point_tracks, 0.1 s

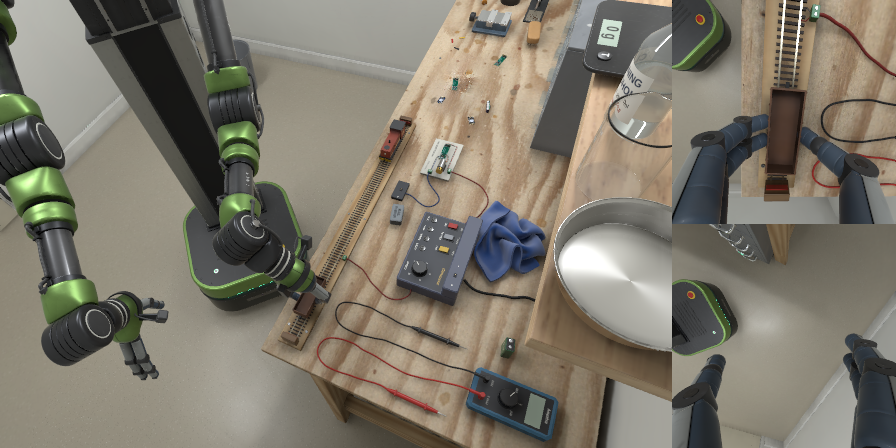R -379 236 890, 11 55 83, 8 83 -56, 126, tips 0 -75 146, 12 74 147, -12 74 147. L -58 153 919, 21 49 85, 89 27 -38, 29, tips 0 23 145, 12 -23 146, -12 -23 146. Camera 1741, -11 -55 -83
0: (122.1, 315.3, 0.791)
1: (157.7, 303.8, 0.931)
2: (146.4, 372.6, 0.850)
3: (0.000, -0.075, 0.146)
4: (0.012, 0.074, 0.147)
5: (-0.012, 0.074, 0.147)
10: (291.2, 273.0, 0.817)
11: (318.0, 298.5, 0.909)
12: (298.3, 290.9, 0.928)
13: (0.000, 0.023, 0.145)
14: (0.012, -0.023, 0.146)
15: (-0.012, -0.023, 0.146)

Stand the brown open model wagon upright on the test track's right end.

0: (122.1, 315.3, 0.791)
1: (157.7, 303.9, 0.931)
2: (146.3, 372.6, 0.850)
10: (291.6, 273.5, 0.819)
11: (315.4, 297.8, 0.914)
12: (301.5, 292.5, 0.927)
13: (0.000, 0.017, 0.143)
14: (0.012, -0.017, 0.145)
15: (-0.012, -0.018, 0.145)
